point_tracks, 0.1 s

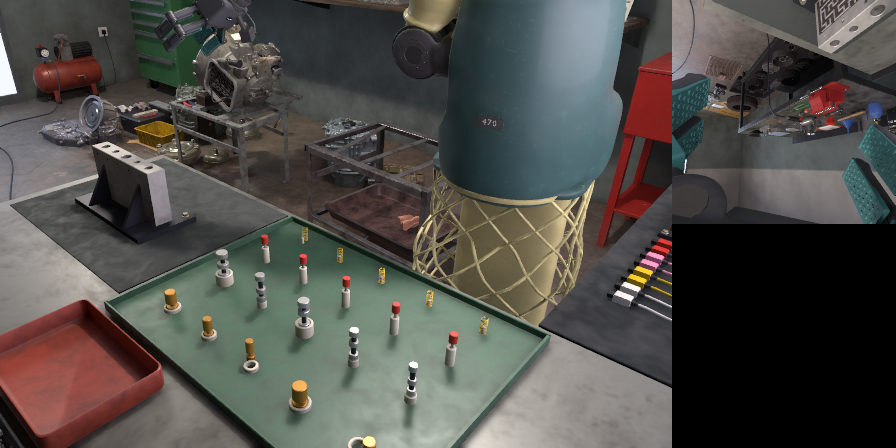R -311 -363 1102, -76 48 43, -37 22 -90, 112. Camera 522, 0 -88 -48
0: (221.2, 4.6, 1.050)
1: (200.5, 45.8, 1.161)
2: (159.4, 40.6, 1.042)

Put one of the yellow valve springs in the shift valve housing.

0: (222.1, 9.3, 1.028)
1: (208.0, 58.1, 1.140)
2: (157.3, 42.2, 1.028)
